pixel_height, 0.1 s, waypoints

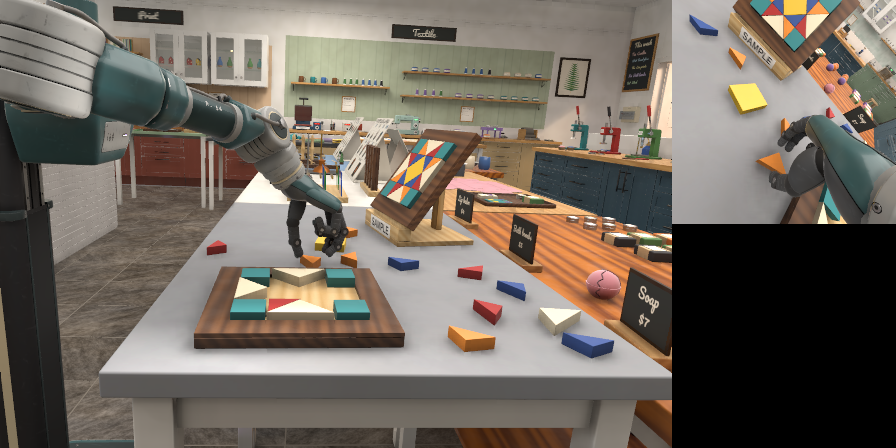R -28 228 809, 0 100 0, 90 0 43, 39, tips 15 19 125, 23 74 125, 6 73 125, -10 40 66, -21 39 59. Base. Camera 261, 1 22 98, 100 -5 0

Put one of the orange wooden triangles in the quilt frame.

R312256019500500500497t500503500i500498500m500499500r500500500l500501499 B500500500
